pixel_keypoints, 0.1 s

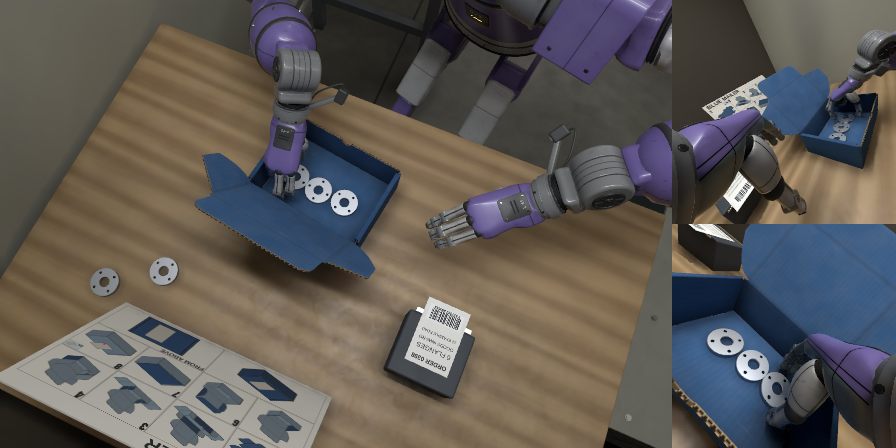R -82 -99 1042, 1 31 95, -31 91 -29, 62, tips 15 8 125, 23 85 125, 6 85 125, -10 40 66. L 203 -9 865, -29 20 94, 90 -27 34, 89, tips 15 5 124, 21 -99 125, 4 -99 125, -13 -99 122. Base. Camera 1792, -1 -29 -96

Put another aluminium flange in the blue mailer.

R451377484464390486450448484t500500500i500500500m500501500r500500500 L664463502648480501596501503t500500500i500501500m500500500r500500500
